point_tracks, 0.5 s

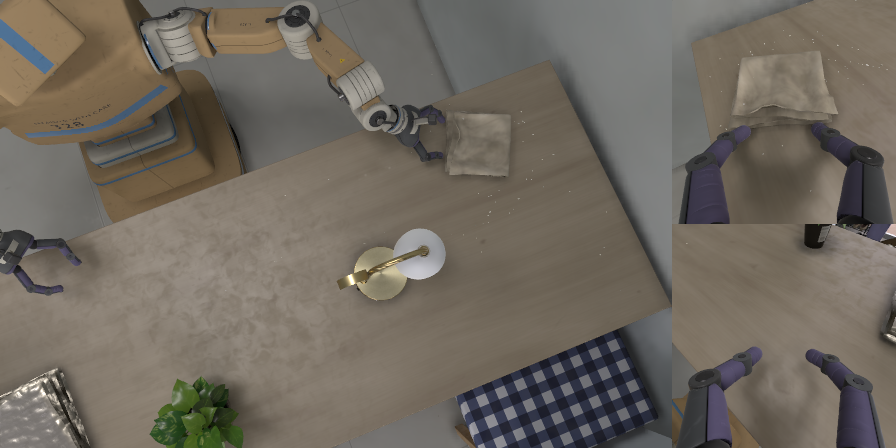R -592 110 1097, 62 47 63, -51 85 -14, 50, tips 0 -33 146, 0 33 146. L 246 -204 1198, 74 14 66, -8 99 -12, 70, tips 0 40 146, 0 -47 147. Camera 1937, 0 -17 -99
0: (8.2, 249.1, 1.022)
1: (73.7, 259.6, 1.102)
2: (55.1, 287.2, 1.092)
3: (0.000, -0.033, 0.146)
4: (0.000, 0.033, 0.146)
10: (405.5, 123.9, 1.119)
11: (437.0, 155.9, 1.193)
12: (439.2, 119.2, 1.203)
13: (0.000, 0.040, 0.146)
14: (0.000, -0.047, 0.147)

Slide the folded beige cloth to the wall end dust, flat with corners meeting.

0: (8.2, 249.1, 1.022)
1: (73.8, 259.5, 1.102)
2: (55.0, 287.2, 1.092)
3: (0.000, -0.034, 0.146)
10: (408.6, 125.3, 1.128)
11: (441.3, 157.3, 1.197)
12: (443.2, 120.8, 1.209)
